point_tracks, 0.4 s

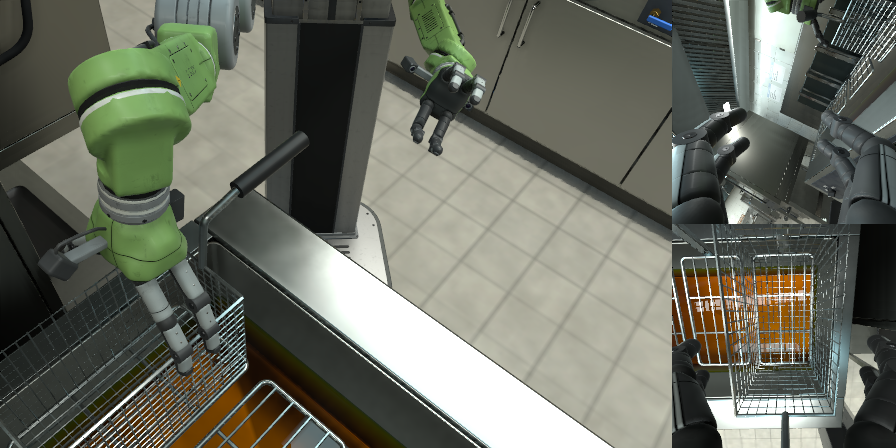R -210 88 629, -20 71 67, -77 -54 34, 126, tips 19 -91 135, 18 91 135, -18 91 136, -18 -91 135. L 165 -160 890, -18 54 -82, -47 69 56, 80, tips 18 48 147, 18 -48 147, -18 -48 147, -18 48 147. Camera 1694, 9 -62 -78
0: (135.0, 225.5, 0.549)
1: (185.0, 347.2, 0.604)
2: (94.9, 267.1, 0.654)
3: (0.019, -0.091, 0.135)
4: (0.018, 0.091, 0.135)
5: (-0.018, 0.091, 0.136)
6: (-0.018, -0.091, 0.135)
10: (446.9, 89.0, 0.989)
11: (426.4, 142.4, 0.918)
12: (464.0, 90.3, 0.862)
13: (0.018, 0.048, 0.147)
14: (0.018, -0.048, 0.147)
15: (-0.018, -0.048, 0.147)
16: (-0.018, 0.048, 0.147)

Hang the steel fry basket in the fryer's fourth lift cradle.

0: (126.0, 170.3, 0.509)
1: (179.2, 310.9, 0.555)
2: (83.9, 231.9, 0.611)
5: (-0.018, 0.090, 0.136)
6: (-0.018, -0.091, 0.136)
10: (446.8, 89.3, 0.989)
11: (426.3, 142.7, 0.918)
12: (464.0, 90.4, 0.862)
